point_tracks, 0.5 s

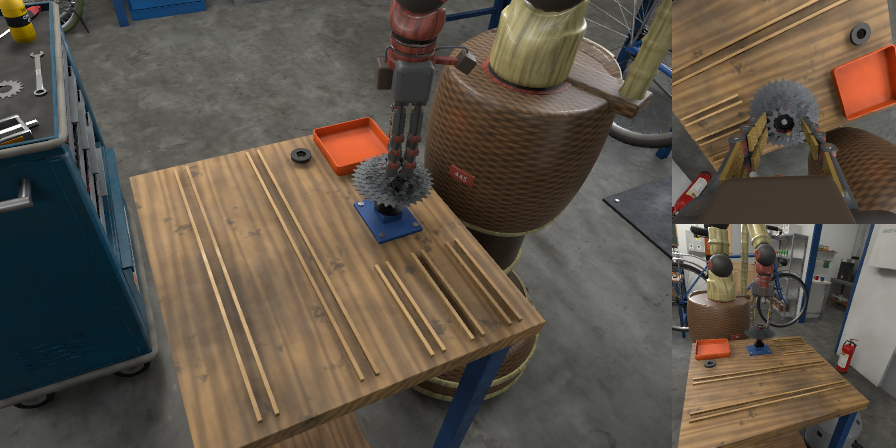R 102 -117 845, -3 70 71, -6 -71 70, 56. Base. Camera 668, 3 -70 -71
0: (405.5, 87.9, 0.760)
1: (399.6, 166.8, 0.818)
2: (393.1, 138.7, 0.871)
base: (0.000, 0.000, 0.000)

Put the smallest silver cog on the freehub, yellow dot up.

0: (404.4, 92.1, 0.765)
1: (398.4, 168.8, 0.826)
2: (392.5, 143.1, 0.874)
